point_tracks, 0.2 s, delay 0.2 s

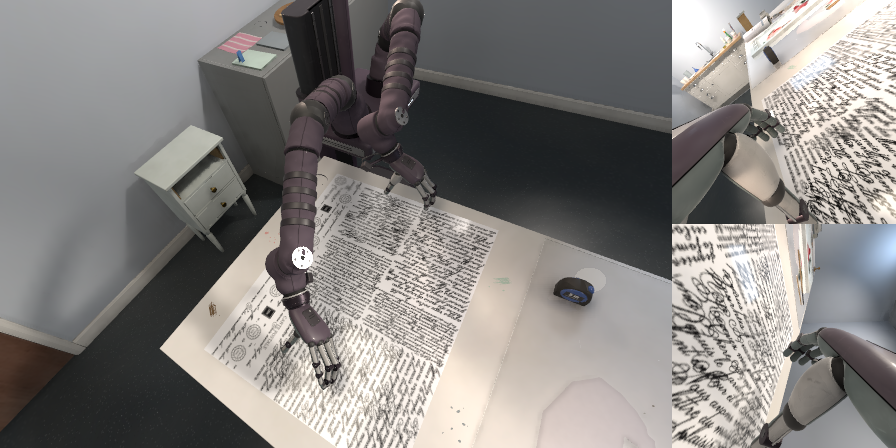R -71 330 774, -23 93 28, 84 34 -43, 114, tips 15 -24 137, 21 109 141, 4 109 141, -13 110 136, -28 111 118. L 217 -79 1010, 13 59 79, -84 -36 41, 114, tips 15 24 137, 21 -109 141, 4 -109 141, -13 -110 136, -28 -111 118. Camera 1754, -13 -57 -81
0: (316.2, 319.0, 0.741)
1: (283.5, 347.9, 0.803)
2: (328.6, 377.4, 0.745)
3: (0.015, -0.024, 0.137)
4: (0.021, 0.109, 0.141)
5: (0.004, 0.109, 0.141)
6: (-0.013, 0.110, 0.136)
7: (-0.028, 0.111, 0.118)
10: (406.7, 169.4, 0.915)
11: (385.5, 190.7, 1.037)
12: (425.8, 204.7, 0.982)
13: (0.015, 0.024, 0.137)
14: (0.021, -0.109, 0.141)
15: (0.004, -0.109, 0.141)
16: (-0.013, -0.110, 0.136)
17: (-0.028, -0.111, 0.118)

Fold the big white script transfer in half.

0: (315.7, 323.8, 0.746)
1: (282.8, 352.4, 0.806)
2: (327.7, 382.1, 0.748)
10: (405.1, 172.6, 0.921)
11: (384.2, 193.5, 1.043)
12: (424.1, 207.5, 0.989)
